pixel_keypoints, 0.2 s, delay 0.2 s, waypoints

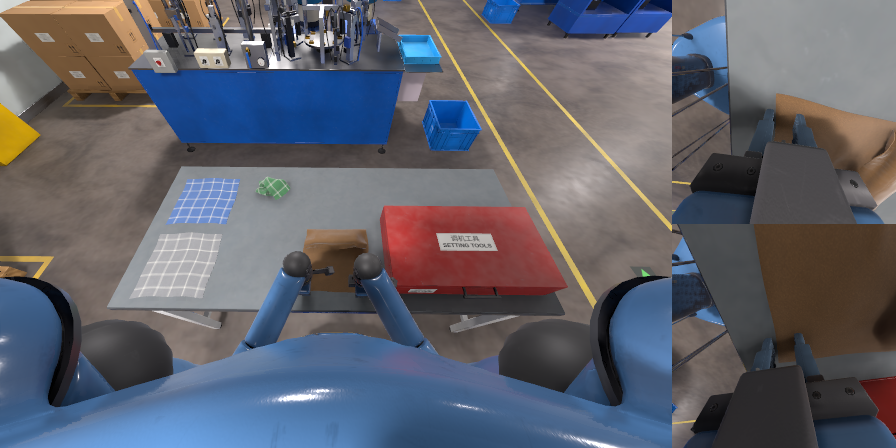R 86 234 802, 0 53 85, 0 -85 53, 30. L -106 229 805, 0 52 85, 0 -85 52, 30. Base. Head 0 58. Camera 1617, 0 -53 -85

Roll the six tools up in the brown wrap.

R526580504523604506522588499 L465577505470586500469602507 B500500500 E504500
